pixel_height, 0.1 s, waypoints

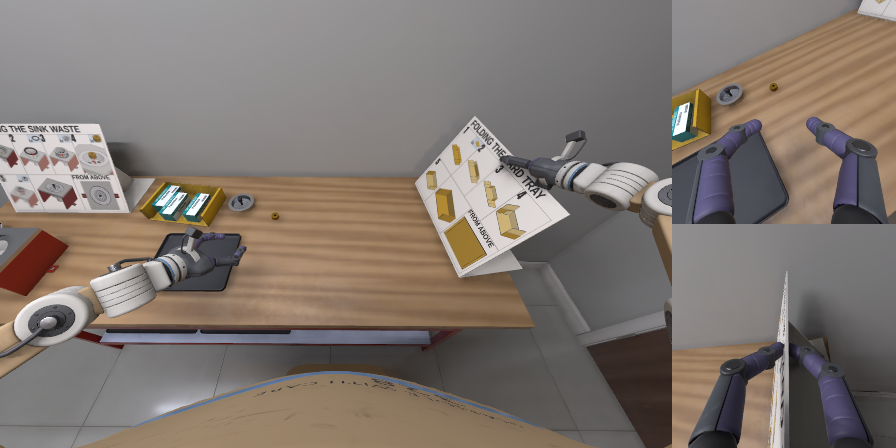R 462 386 524, -23 40 89, 94 33 10, 0, tips 0 -6 145, 0 7 146. L -271 497 328, 31 57 76, 88 14 -46, 52, tips 0 34 146, 0 -34 147. Base. Head 0 52. Camera 649, 0 79 62, 100 0 0

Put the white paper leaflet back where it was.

R501154283500499499501t500523486i500467478 L230242152500500500499t500500500i500500500 B500499501 E500499
